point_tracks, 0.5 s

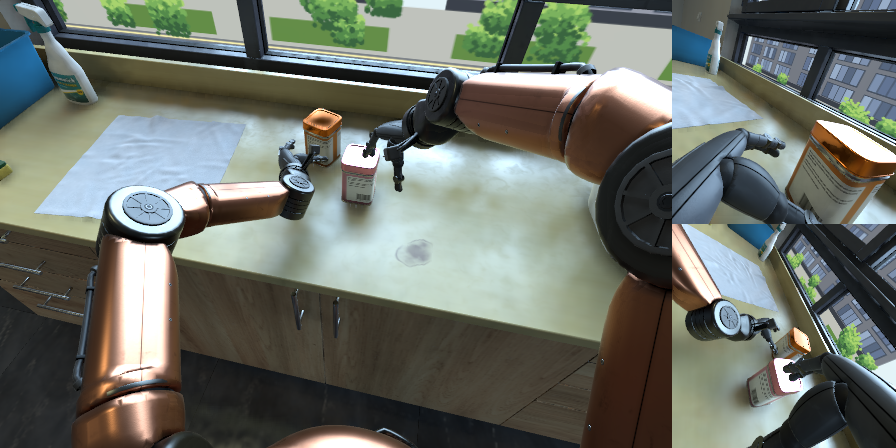R 84 -99 662, -7 66 75, -46 -69 56, 81, tips 12 -10 103, 20 90 104, 5 89 105, -8 34 55. L -70 -176 907, 53 -36 77, 83 43 -37, 81, tips 13 11 103, 20 -89 104, 5 -89 105, -8 -34 55. Camera 1483, 0 -65 -76
0: (395.4, 107.6, 0.572)
1: (397.8, 185.4, 0.634)
2: (367.9, 151.2, 0.690)
3: (0.012, -0.010, 0.103)
4: (0.020, 0.090, 0.104)
5: (0.005, 0.089, 0.105)
6: (-0.008, 0.034, 0.055)
10: (274.4, 162.5, 0.815)
11: (323.2, 158.3, 0.889)
12: (290.4, 143.6, 0.926)
13: (0.013, 0.011, 0.103)
14: (0.020, -0.089, 0.104)
15: (0.005, -0.089, 0.105)
16: (-0.008, -0.034, 0.055)

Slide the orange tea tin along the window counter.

4: (0.020, 0.089, 0.104)
5: (0.005, 0.090, 0.105)
10: (284.2, 157.6, 0.838)
11: (331.1, 153.9, 0.912)
12: (298.7, 139.7, 0.949)
13: (0.013, 0.010, 0.103)
